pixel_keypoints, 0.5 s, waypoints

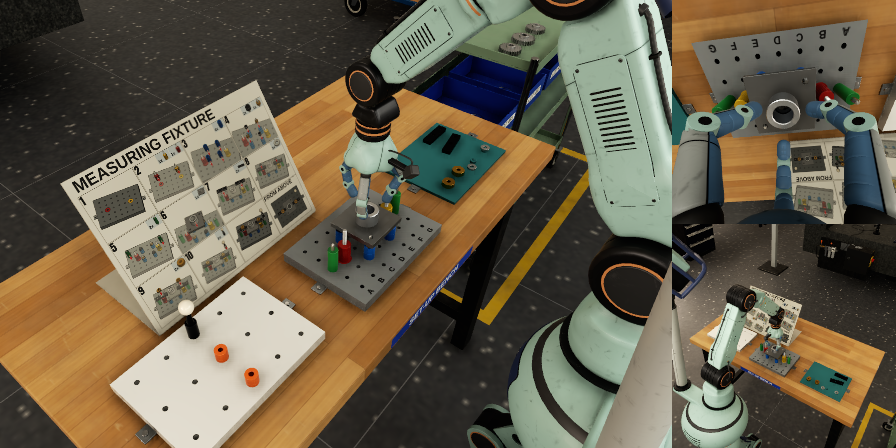R 60 -46 1002, -1 73 68, -96 17 -20, 57, tips 0 -37 146, 32 18 146, -32 18 146. Base. Camera 1619, 1 -73 -69

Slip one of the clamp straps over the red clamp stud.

R534384500564454506496472494t500465503i530517502m470518502 B500500500
